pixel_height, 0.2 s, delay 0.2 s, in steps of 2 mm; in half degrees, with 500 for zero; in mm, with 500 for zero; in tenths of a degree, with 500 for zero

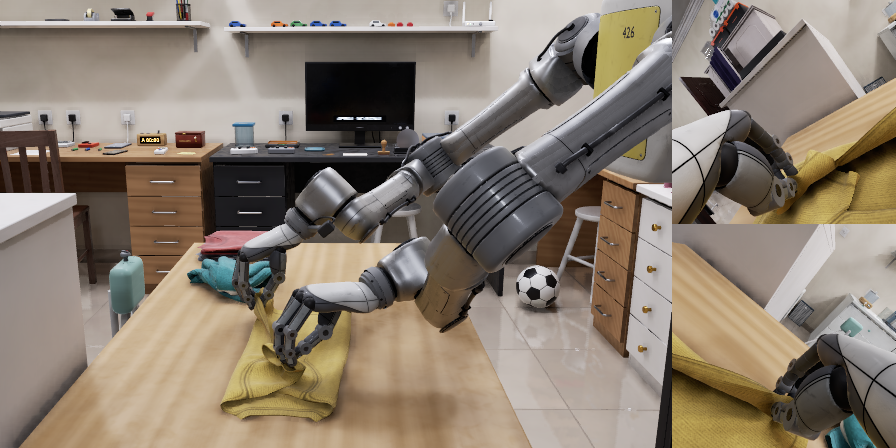R -141 417 1130, -10 99 -1, -99 -10 -8, 0, tips 18 46 132, 25 61 135, 6 61 135, -11 58 131. L -68 417 904, -49 85 -20, 78 53 33, 0, tips 18 -46 132, 25 -60 135, 7 -60 134, -11 -56 132. Base. Camera 1222, 0 24 97, 100 0 0

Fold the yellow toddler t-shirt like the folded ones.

R254304398500500492500t500508497i499494498m500498499r500500500 L289353403t500492497i498507497m500502499r500499500 B500500500
